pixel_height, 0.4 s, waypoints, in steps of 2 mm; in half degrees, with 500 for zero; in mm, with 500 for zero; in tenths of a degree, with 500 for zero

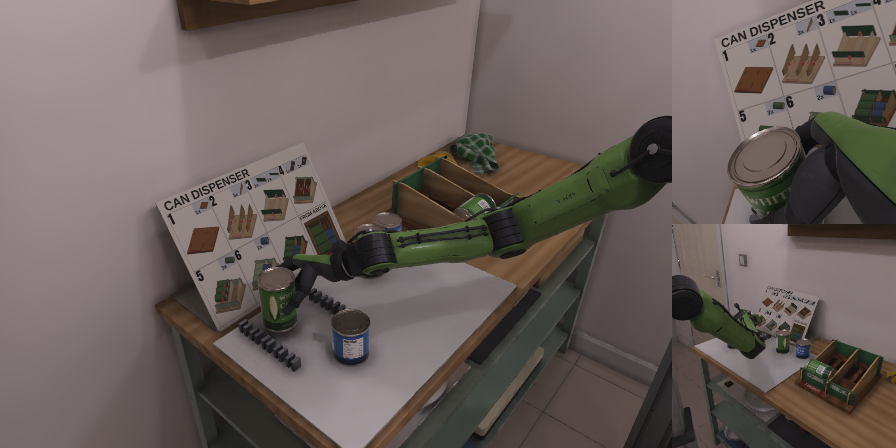R -131 650 791, -67 62 -40, -51 0 86, 67, tips 14 7 125, 23 88 126, 6 89 125, -10 38 58. Base. Camera 1541, -1 52 86, 100 2 0

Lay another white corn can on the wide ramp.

R275256496500500500485t504544490i499477498m500477495r500500500 B500500500
